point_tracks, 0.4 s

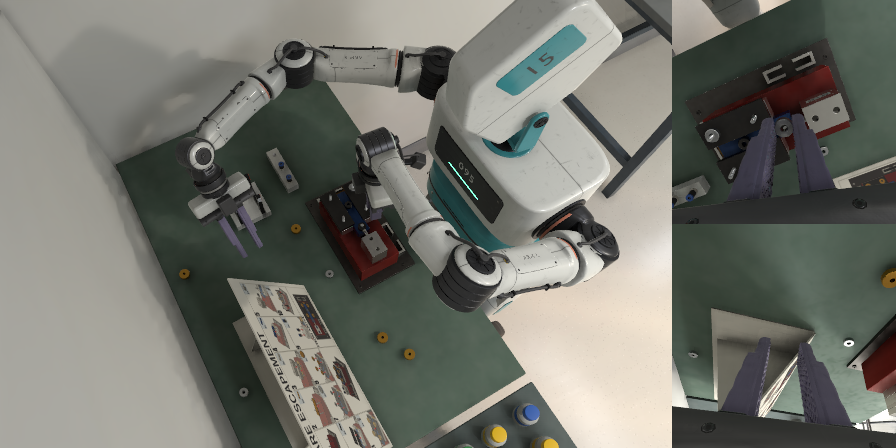R -197 51 1259, 33 74 58, 81 -55 23, 30. L 85 -33 1245, 4 42 91, 24 88 -41, 18. Base. Camera 2118, -1 -42 -91
0: (225.0, 205.3, 1.189)
1: (239.5, 251.5, 1.253)
2: (257.8, 239.4, 1.265)
10: (373.9, 182.6, 1.136)
11: (375.2, 215.8, 1.237)
12: (370.6, 200.9, 1.253)
base: (0.000, 0.000, 0.000)

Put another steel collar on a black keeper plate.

0: (214.3, 231.0, 1.213)
1: (221.8, 279.9, 1.261)
2: (242.6, 272.3, 1.268)
10: (367.5, 169.4, 1.165)
11: (366.6, 199.7, 1.270)
12: (364.3, 192.2, 1.278)
